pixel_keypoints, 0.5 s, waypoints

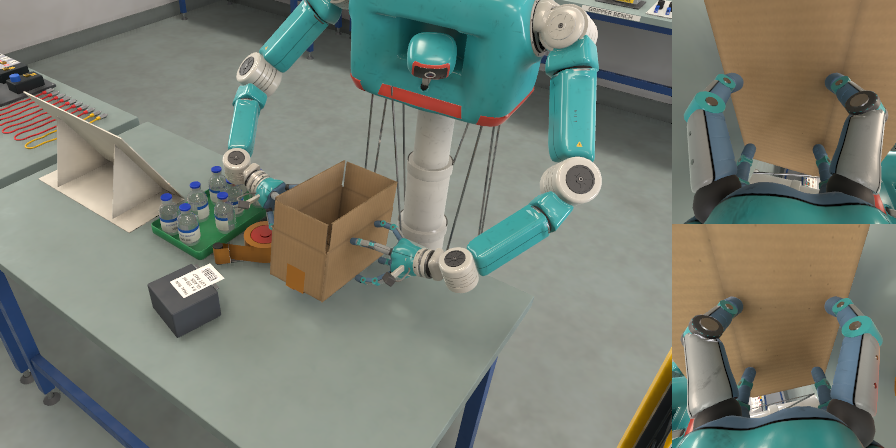R -80 -16 1368, 75 58 -31, 22 22 95, 109, tips 0 -62 123, 62 0 124, 0 61 123, -62 0 123. L 73 60 1280, -79 -15 60, -52 -37 -77, 111, tips 0 62 123, 61 0 123, 0 -62 123, -63 0 122. Base. Camera 969, 1 -79 -61

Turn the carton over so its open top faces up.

R431449494459511517467505524t500500500i500500500m500500500r505500501 L574551504512553528553572506t500499501i500500500m500500500r505500502 B500500500
